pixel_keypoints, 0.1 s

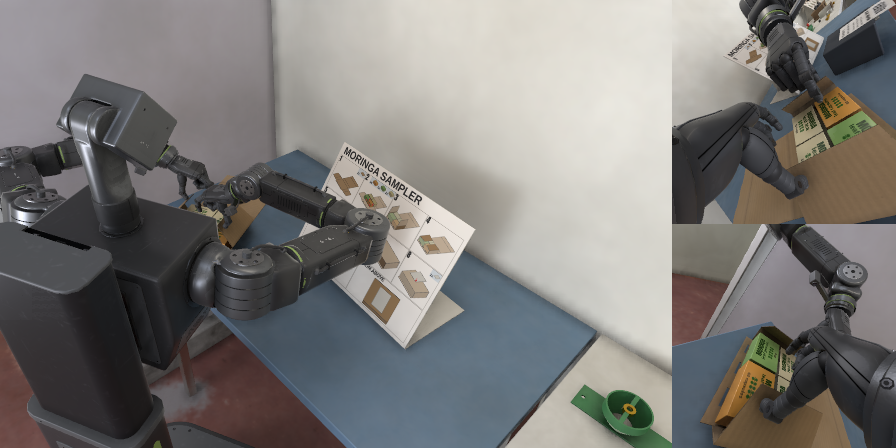R -313 -16 1328, -24 70 68, -85 -49 20, 47, tips 13 -2 101, 13 78 101, 5 37 63, -8 34 56, -18 33 50. L -361 -75 1402, 19 79 58, -97 7 23, 48, tips 12 3 101, 13 -78 101, 5 -37 62, -8 -33 56, -17 -33 50. Base. Camera 1709, 4 -79 -62

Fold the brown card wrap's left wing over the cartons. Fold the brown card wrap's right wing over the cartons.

R372444514377504515359486513t499502503i500503504m500500500r500501500l500500500 L357412506364470505384467505t500498502i500497504m500500501r500500500l500500500 B500500500
